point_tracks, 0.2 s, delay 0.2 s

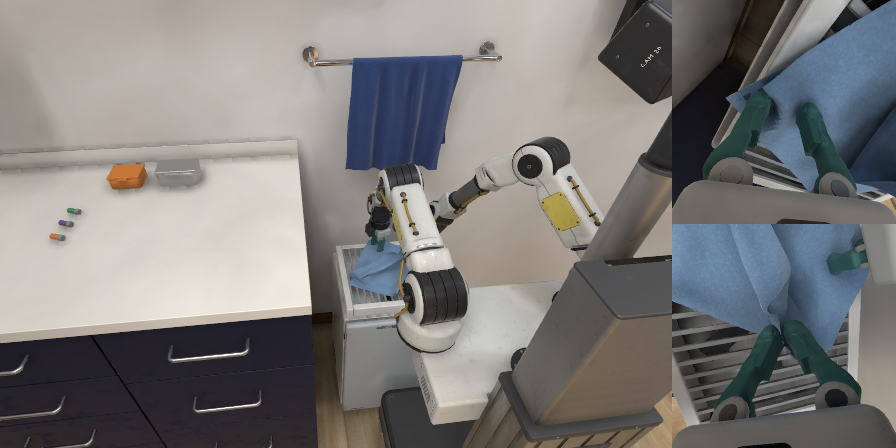R 221 82 1221, -37 58 73, -24 -82 53, 2. L 142 71 1339, -1 76 64, 42 59 -69, 24. Camera 1523, 1 -77 -64
0: (425.8, 227.2, 1.134)
1: (406.5, 252.0, 1.215)
2: (404.2, 246.0, 1.227)
10: (379.3, 216.5, 1.262)
11: (379.6, 247.5, 1.324)
12: (373.3, 239.6, 1.354)

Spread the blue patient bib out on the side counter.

0: (425.8, 227.1, 1.134)
1: (406.6, 252.3, 1.215)
2: (404.0, 245.7, 1.228)
10: (379.1, 217.0, 1.263)
11: (379.3, 247.7, 1.326)
12: (373.4, 240.3, 1.355)
